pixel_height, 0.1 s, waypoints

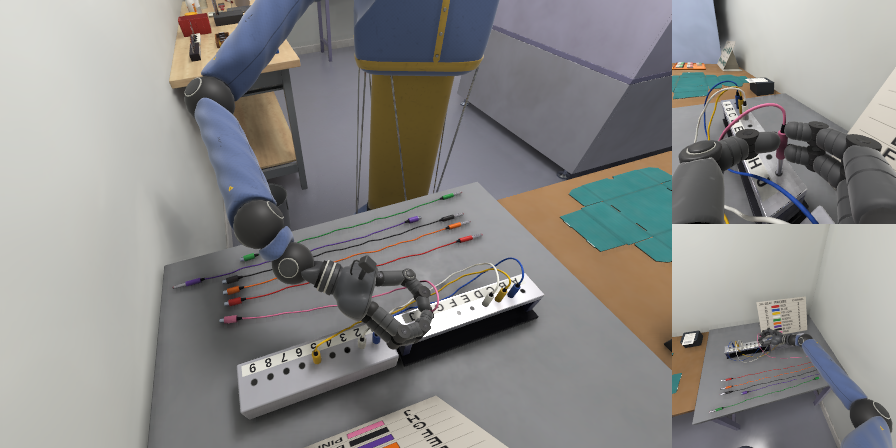R 139 520 247, 92 26 -29, -29 -4 -96, 4, tips 0 -16 159, 15 10 160, -15 11 161. Base. Camera 652, -4 73 68, 100 5 0

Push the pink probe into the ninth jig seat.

R424315131500500500496t500506497i500496498m500493497 B500500500
